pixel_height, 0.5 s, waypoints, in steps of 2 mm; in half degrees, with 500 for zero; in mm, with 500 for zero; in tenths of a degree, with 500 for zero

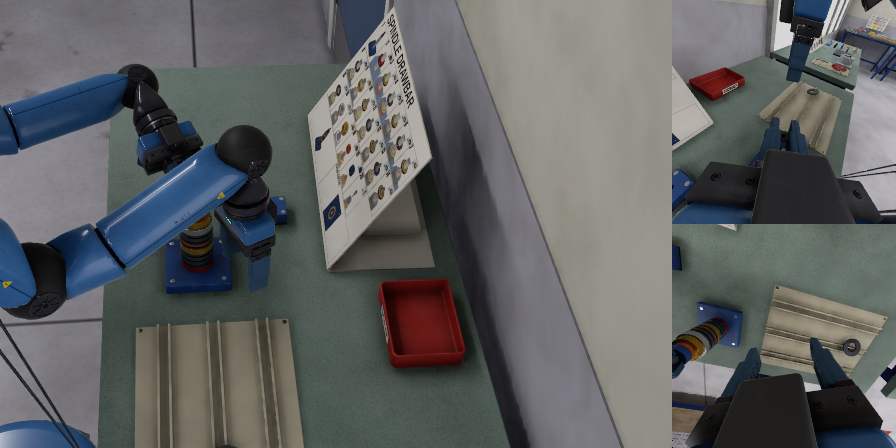R -65 1125 1007, 0 100 0, 54 0 -84, 71. L -152 1136 1159, 51 35 -79, -84 0 -55, 14. Base. Camera 2175, 5 71 70, 100 -6 0

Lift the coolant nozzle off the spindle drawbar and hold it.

R243263526500500500500 L195193523500500499486 B500500500
